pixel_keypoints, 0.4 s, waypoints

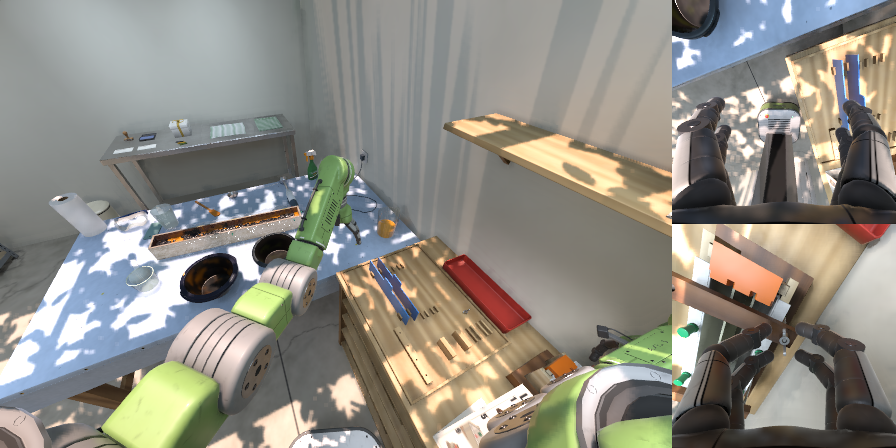R 709 385 592, 0 73 68, 62 -54 57, 25, tips 19 -21 147, 18 21 147, -18 21 147, -18 -21 146. L 2 48 758, 0 73 68, 100 -4 4, 126, tips 18 74 147, 18 -74 147, -18 -74 147, -18 74 147. Base. Camera 841, 0 -73 -69

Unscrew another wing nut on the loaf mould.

R808693500766723507765707494t500508500i500493500m500492500r500508500 L499479500521518500478521500 B500500500
